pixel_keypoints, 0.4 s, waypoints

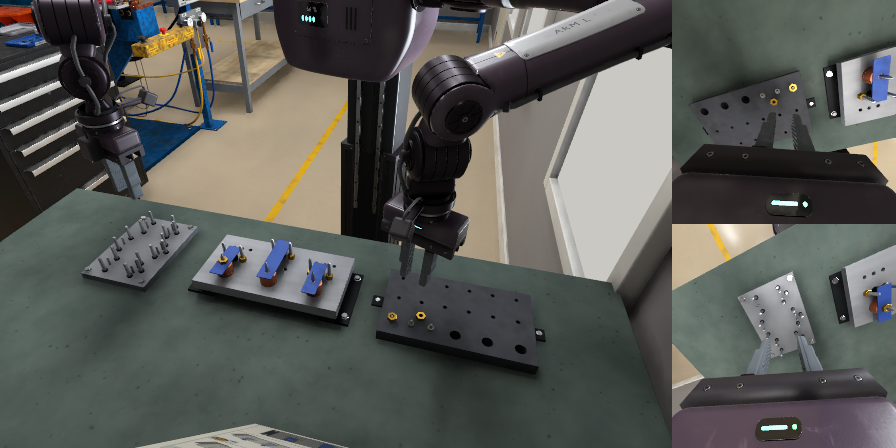R -385 -67 755, 0 79 61, 84 33 -43, 38. L 124 75 637, 0 79 62, -80 -37 47, 22. Base. Camera 571, 0 -79 -61

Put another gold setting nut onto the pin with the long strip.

R270354500 L600511527576589523601605526 B500500500
